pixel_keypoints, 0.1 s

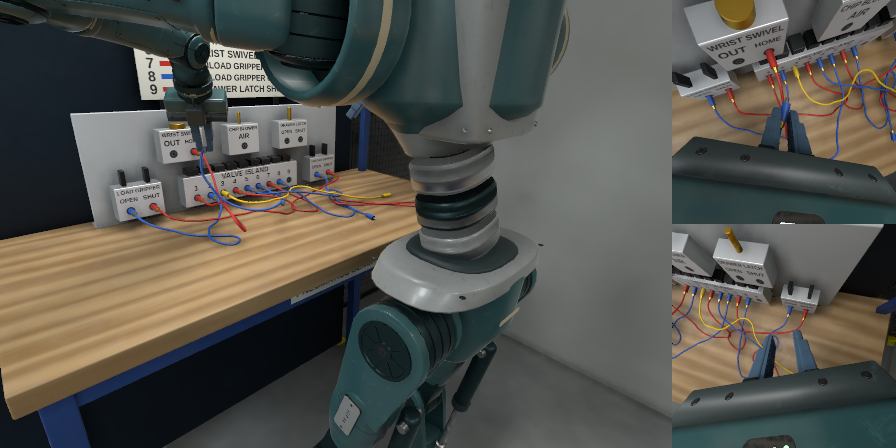R 49 -310 1058, -55 67 50, 37 -34 86, 26. L -282 -170 812, -11 65 75, 98 -4 18, 11. Base. Camera 345, 3 -93 -38

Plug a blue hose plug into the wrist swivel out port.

R542279500 L357306500362378501352378497
